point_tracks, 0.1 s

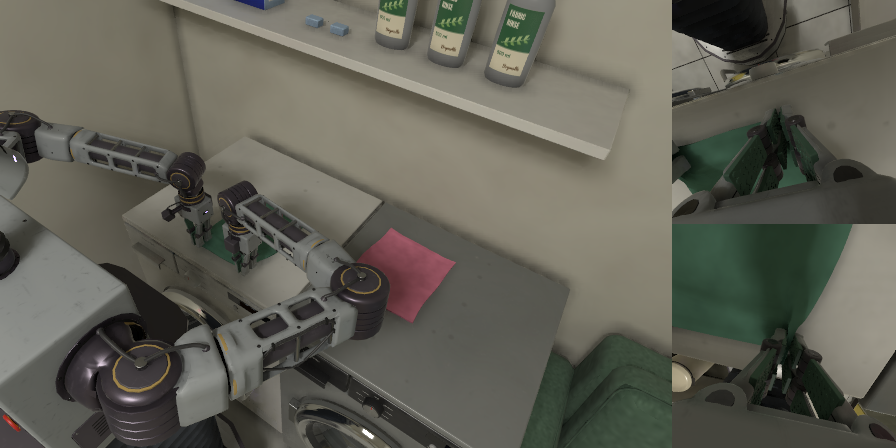R -242 108 1159, -7 71 70, 83 43 -35, 7. L -379 37 1216, -6 71 70, -83 -42 35, 5. Camera 1788, 7 -71 -70
0: (241.4, 232.5, 1.074)
1: (241.0, 261.0, 1.164)
2: (248.8, 265.8, 1.154)
10: (193.1, 204.4, 1.132)
11: (196.9, 234.1, 1.221)
12: (203.4, 238.0, 1.212)

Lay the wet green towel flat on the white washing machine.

0: (241.9, 233.3, 1.074)
1: (239.2, 260.5, 1.166)
2: (251.6, 268.1, 1.151)
10: (192.8, 205.0, 1.133)
11: (194.0, 233.0, 1.225)
12: (205.5, 239.9, 1.209)
